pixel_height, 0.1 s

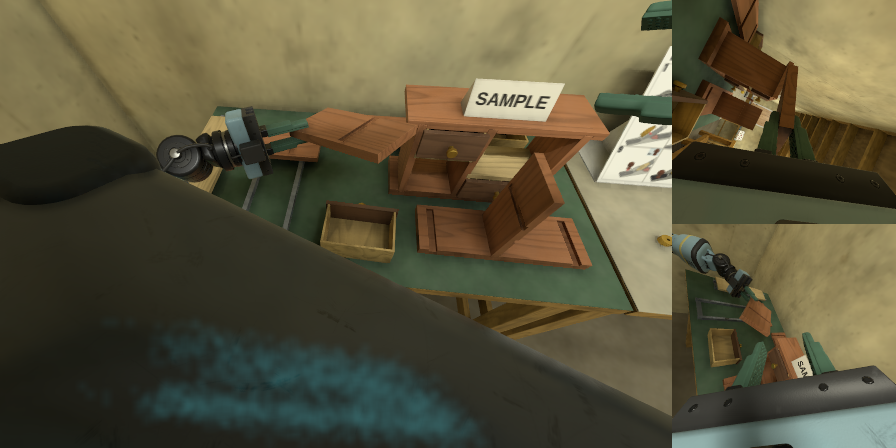R 235 105 213, -60 35 71, 28 -75 60, 51. L -62 319 400, 95 -4 32, -12 -96 25, 16. Base. Head 28 58. Camera 536, 0 85 53, 100 0 0

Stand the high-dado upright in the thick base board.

R575086405513481488497 L318120244497516492484 B500500500 E501500
